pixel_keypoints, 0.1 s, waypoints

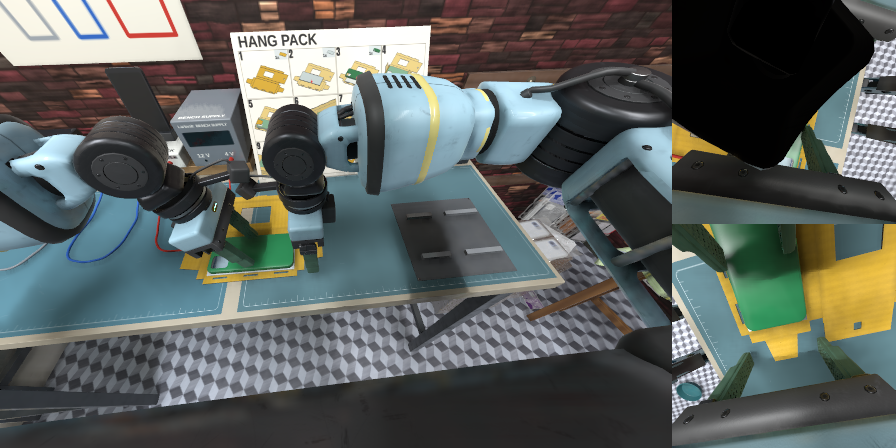R -46 37 426, 1 62 79, -10 -78 61, 89. L -160 41 407, 34 55 76, 11 78 -62, 50. Base. Head -6 52. Camera 381, 0 -62 -79

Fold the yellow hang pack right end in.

R460465504469569503468497503 L359471500409558500414509500 B500500500 E499499
